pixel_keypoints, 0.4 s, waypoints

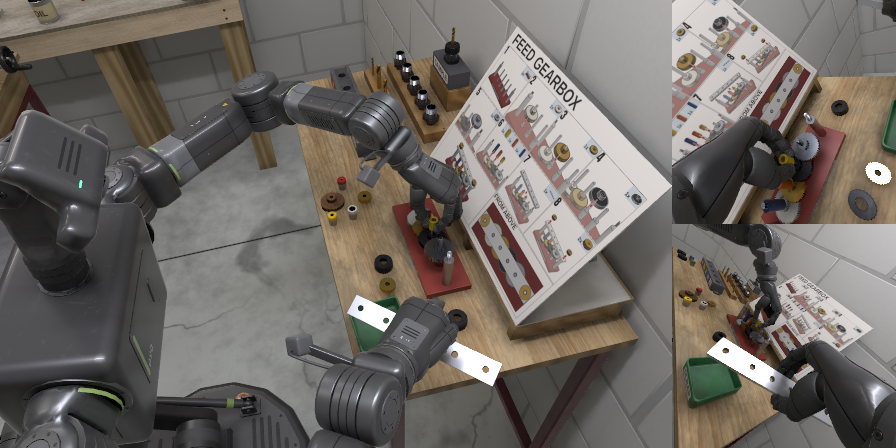R 119 159 709, 30 37 88, 47 -86 20, 26, tips 15 25 124, 24 66 126, 6 67 125, -10 43 56, -22 42 51. L 176 -3 903, 10 66 74, -93 -21 31, 7, tips 15 -35 125, 24 -56 126, 7 -58 125, -10 -43 56, -22 -42 51. Base. Camera 782, -10 -66 -74

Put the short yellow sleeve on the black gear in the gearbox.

R567641499577681501587651497t502525492i499488497m500491497r500500500l500500500 L599430510590500508601503511t501492498i499505498m500504498r500501500l501500501 B500500500
